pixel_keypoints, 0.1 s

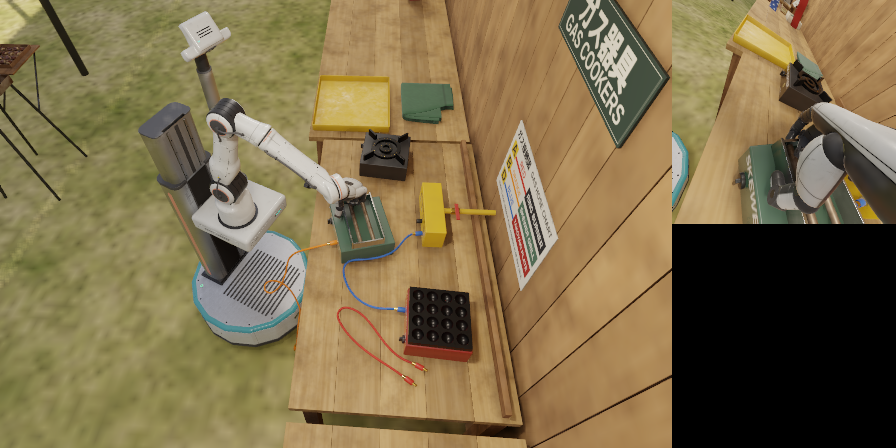R 37 -68 1685, 1 60 80, 46 -72 53, 37, tips 24 28 160, 23 112 162, 9 62 106, -14 57 94, -30 55 85. Base. Camera 2212, -2 -60 -80

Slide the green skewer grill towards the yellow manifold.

R511450492509485495514474490t497502499i499484497m500500500r500500500l500500500 B500500500
